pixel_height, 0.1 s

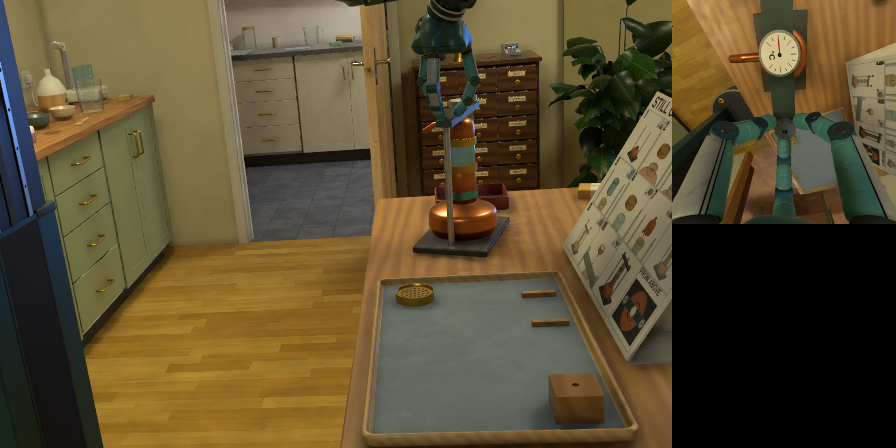R 165 223 1298, 0 100 0, 54 0 -84, 25, tips 0 -20 153, 18 11 154, -18 10 153. Base. Camera 484, -3 30 95, 100 9 0

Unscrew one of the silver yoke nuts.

R444108259500525500506t500495499i503502499m496502499
